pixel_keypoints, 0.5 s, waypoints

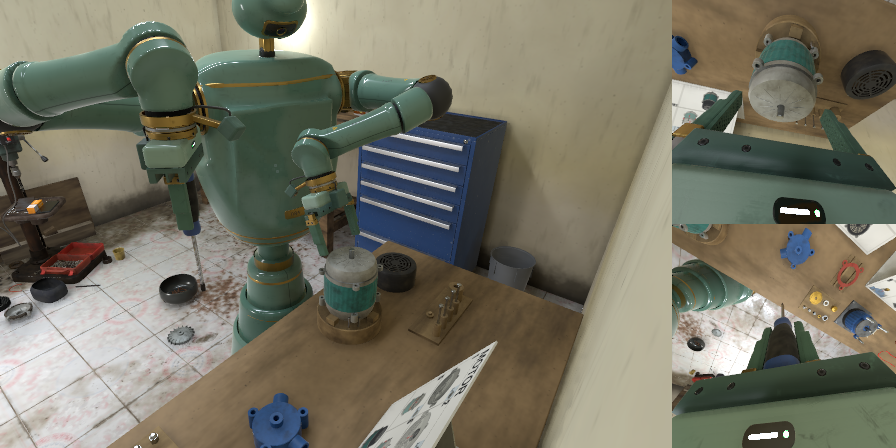R -218 -13 580, -1 88 47, 10 47 -88, 29. L 8 35 896, 28 93 23, 61 -36 70, 110. Base. Camera 676, 1 -88 -47

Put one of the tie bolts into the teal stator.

R337366500355477492349494508 L495437491522502477499524508
